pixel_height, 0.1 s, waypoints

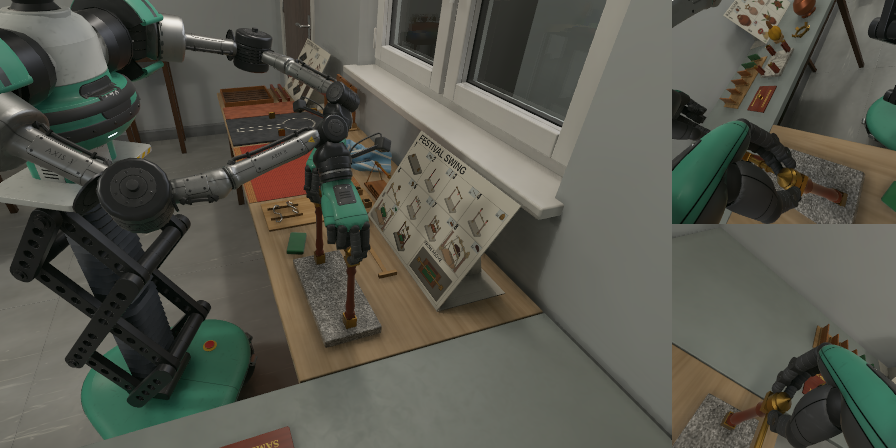R 36 473 583, 0 100 0, 30 0 -95, 17, tips 15 30 124, 24 62 126, 6 63 125, -10 43 56, -22 42 51. L -34 473 790, 0 100 0, 38 0 93, 18, tips 15 -30 125, 24 -62 126, 6 -62 125, -11 -43 56, -22 -42 51. Base. Camera 697, 1 58 82, 100 -1 0

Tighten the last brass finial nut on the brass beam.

R352250223500498500485t500501500i500499500m500499500r500499501l501499500 L318193223500500500486t500499500i500501500m500501500r500500500l500500500 B500501500
